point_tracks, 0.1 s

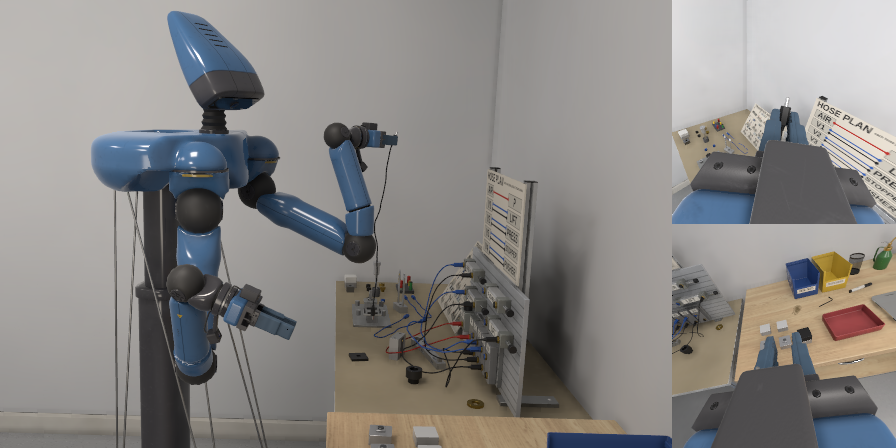R -97 209 1349, 91 41 1, -7 17 -98, 24. L 168 -255 2055, 74 -3 67, 67 15 -73, 14. Base. Camera 785, 3 -98 -17
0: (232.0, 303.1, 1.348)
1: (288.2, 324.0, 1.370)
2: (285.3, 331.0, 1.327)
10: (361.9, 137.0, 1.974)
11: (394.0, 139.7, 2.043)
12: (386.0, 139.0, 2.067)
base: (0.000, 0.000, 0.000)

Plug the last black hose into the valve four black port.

0: (231.9, 303.1, 1.348)
1: (288.2, 324.0, 1.370)
2: (285.2, 331.1, 1.327)
10: (362.3, 151.6, 1.959)
11: (390.9, 156.7, 2.039)
12: (385.9, 156.2, 2.053)
